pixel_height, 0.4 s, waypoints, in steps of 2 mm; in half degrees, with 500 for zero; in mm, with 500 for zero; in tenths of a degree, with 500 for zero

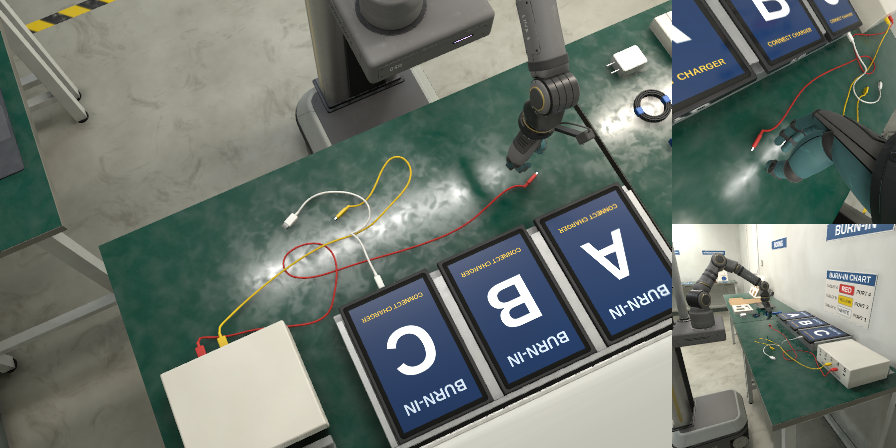R 294 1220 559, 41 88 25, -73 48 -48, 22, tips 13 22 104, 20 57 105, 5 57 105. Base. Camera 2081, -6 94 33, 100 7 0

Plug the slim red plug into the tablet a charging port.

R535158430511543507501t500500500i500500500m500500500
